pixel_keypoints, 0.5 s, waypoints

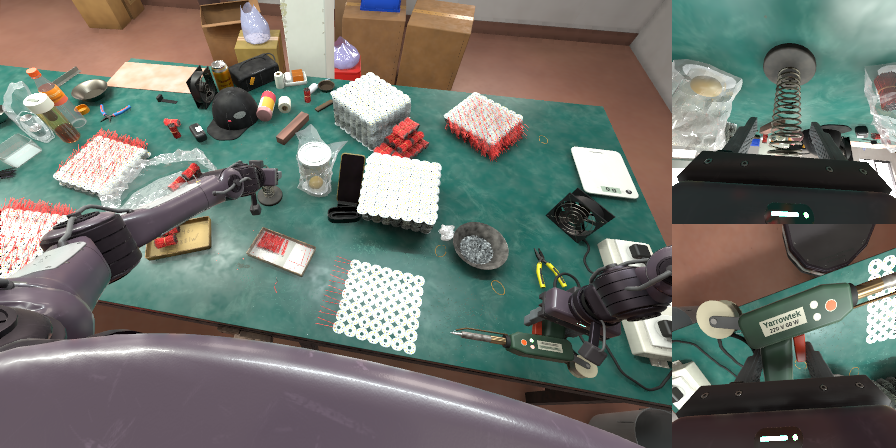R 438 214 630, -1 53 85, -91 -35 21, 54. L -220 -155 940, 3 -23 97, -100 -3 2, 75. Base. Head 12 58. Camera 1567, 0 -53 -85

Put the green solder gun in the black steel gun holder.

R748626499724660501692641498 L418429500417424500441425500 B500500500 E500500
